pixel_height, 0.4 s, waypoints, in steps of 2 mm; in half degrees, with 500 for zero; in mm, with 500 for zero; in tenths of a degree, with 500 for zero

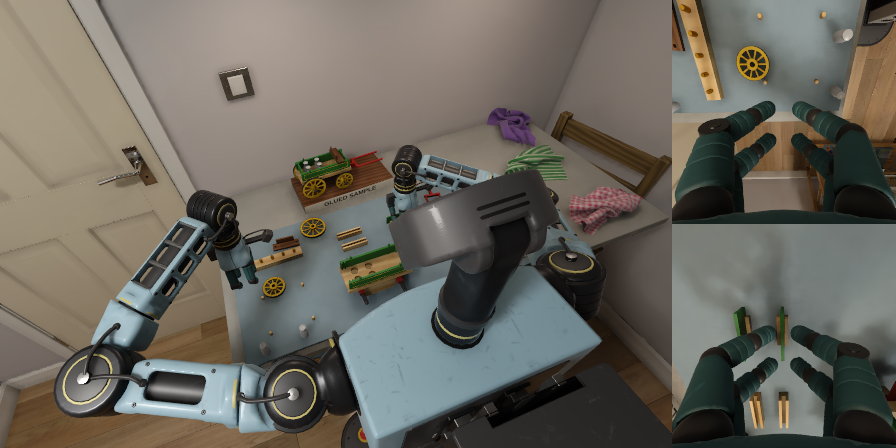R 140 767 700, 1 100 0, 33 -1 -94, 13, tips 19 -15 130, 19 14 130, -19 14 130, -19 -14 130. L -266 645 438, 0 100 0, 31 0 -95, 15, tips 19 15 131, 19 -16 131, -19 -16 131, -19 16 131. Base. Camera 1629, -6 74 67, 100 8 0

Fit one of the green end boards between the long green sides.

R401220429500500500504t500499500i500503501m500503501r500497501 L245275492500500500500t500501500m500500500r500500500 B500500500
